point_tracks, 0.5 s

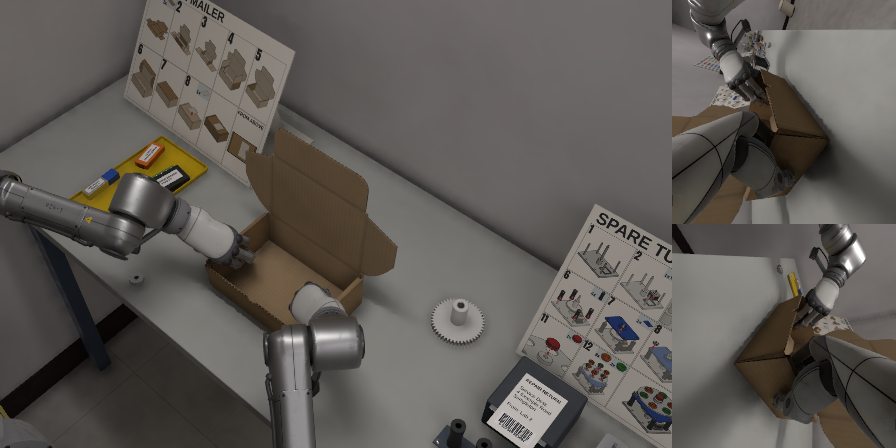R -10 162 1379, 38 18 91, -72 -56 41, 10, tips 17 39 133, 25 65 134, 7 65 134, -11 44 63. L -182 56 1480, 36 18 91, -80 -45 41, 4, tips 16 -37 134, 27 -56 136, 7 -58 135, -11 -47 60. Base. Camera 1202, 0 -65 -76
0: (300.6, 310.6, 1.270)
1: (335.3, 321.1, 1.373)
2: (323.0, 310.6, 1.386)
3: (0.017, 0.039, 0.133)
4: (0.025, 0.065, 0.134)
5: (0.007, 0.065, 0.134)
6: (-0.011, 0.044, 0.063)
10: (204.9, 243.1, 1.370)
11: (233.1, 250.1, 1.485)
12: (242.8, 256.1, 1.475)
13: (0.016, -0.037, 0.134)
14: (0.027, -0.056, 0.136)
15: (0.007, -0.058, 0.135)
16: (-0.011, -0.047, 0.060)
base: (0.000, 0.000, 0.000)

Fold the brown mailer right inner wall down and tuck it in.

0: (298.9, 316.2, 1.287)
1: (332.3, 326.3, 1.391)
2: (324.2, 319.6, 1.399)
3: (0.019, 0.063, 0.123)
4: (0.024, 0.055, 0.130)
5: (0.006, 0.053, 0.129)
6: (-0.011, 0.046, 0.060)
10: (205.6, 244.1, 1.374)
11: (234.2, 251.8, 1.488)
12: (242.2, 256.8, 1.480)
13: (0.013, -0.056, 0.127)
14: (0.023, -0.047, 0.132)
15: (0.006, -0.053, 0.133)
